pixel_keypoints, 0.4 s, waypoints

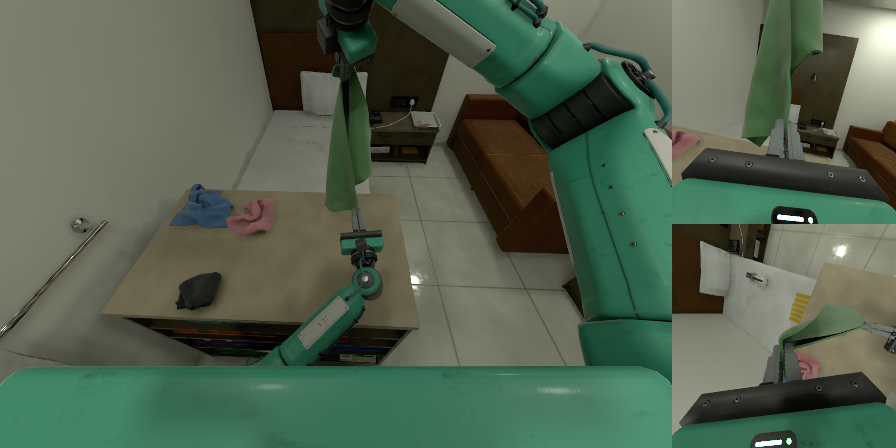R 15 -306 449, -2 4 100, 45 89 -2, 5. L 59 -32 656, -9 -86 50, 100 -7 6, 3. Base. Head 0 50. Camera 1506, 0 -64 -77

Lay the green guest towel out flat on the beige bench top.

R553230565532304546538312546 L475509393494462425489460431 B500500500
